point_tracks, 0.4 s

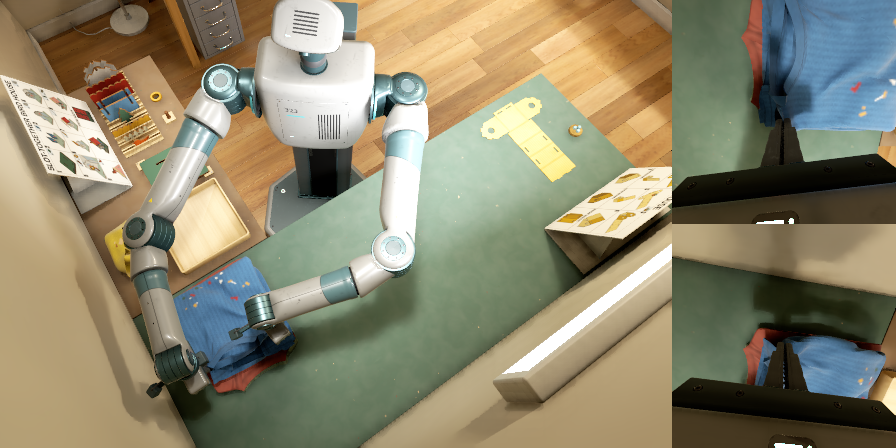R -370 407 1268, -2 35 94, -56 -78 28, 3. L -176 296 1305, -1 35 94, -65 -71 27, 3. Base. Camera 1452, 1 -35 -94
0: (190.7, 366.1, 1.156)
1: (204.9, 371.9, 1.265)
2: (200.9, 364.7, 1.272)
10: (268.4, 319.5, 1.192)
11: (271.5, 322.9, 1.308)
12: (276.3, 329.0, 1.302)
base: (0.000, 0.000, 0.000)

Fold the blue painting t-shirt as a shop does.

0: (187.6, 363.2, 1.146)
1: (202.0, 369.0, 1.255)
2: (198.3, 362.3, 1.261)
10: (266.3, 316.0, 1.183)
11: (269.7, 319.8, 1.299)
12: (274.4, 325.7, 1.293)
